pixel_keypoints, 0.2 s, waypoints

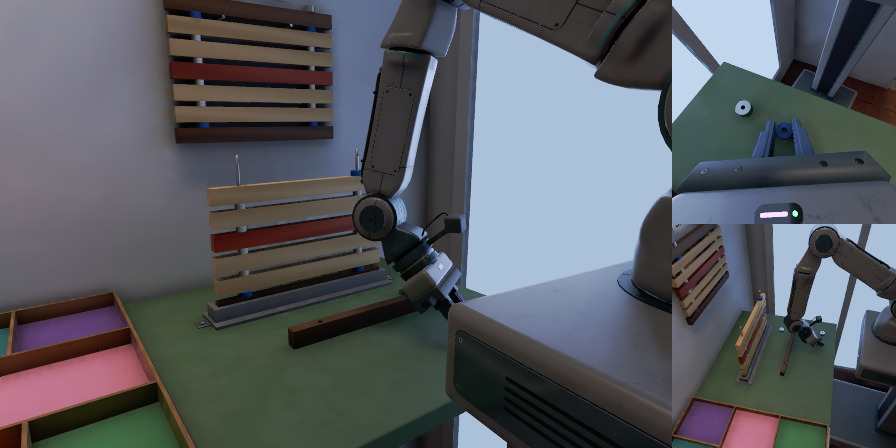R 204 161 654, 61 78 -14, -45 20 -87, 23. Base. Camera 315, -1 -98 -21

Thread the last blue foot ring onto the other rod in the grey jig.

R585550497639638492634653499 B500500500
